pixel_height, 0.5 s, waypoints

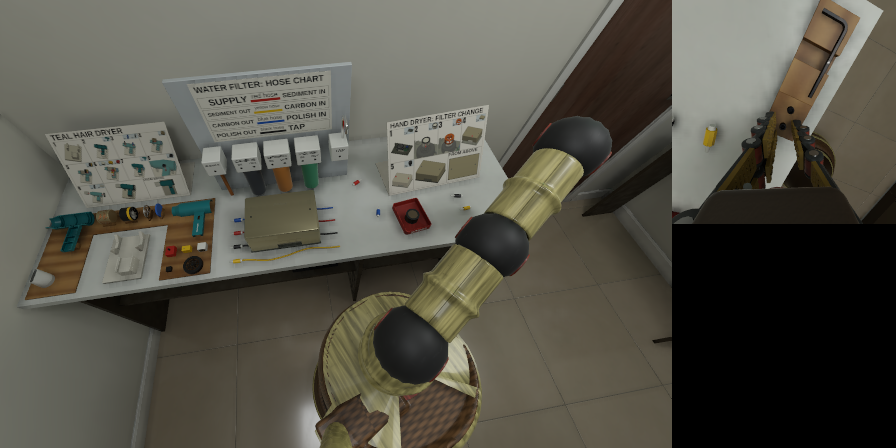R 614 958 583, 0 100 0, 60 0 -80, 20. Head -32 59. Camera 994, 0 86 51, 100 0 0

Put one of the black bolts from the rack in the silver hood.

R493221034500499500480
